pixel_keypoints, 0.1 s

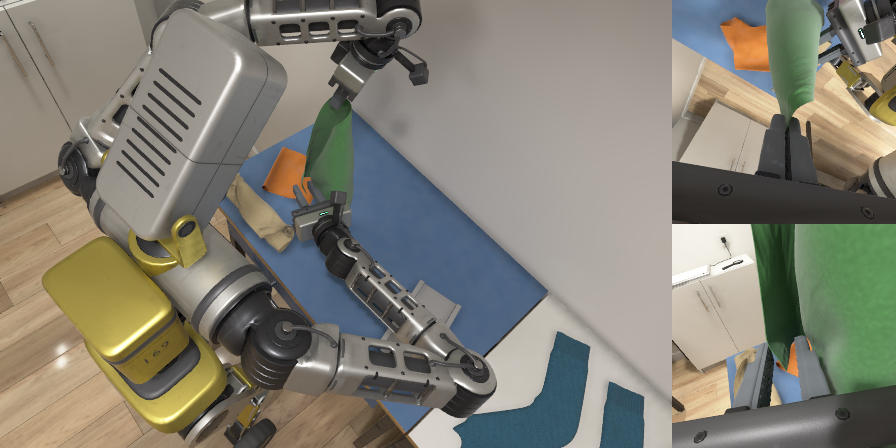R -68 -74 988, -41 -66 63, 91 -29 29, 22. L 4 -215 799, -38 35 86, -46 73 -50, 2. Base. Camera 1789, 11 -52 -85

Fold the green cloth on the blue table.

R489502503458451503476443503 L531244500497320499505307502 B500500500
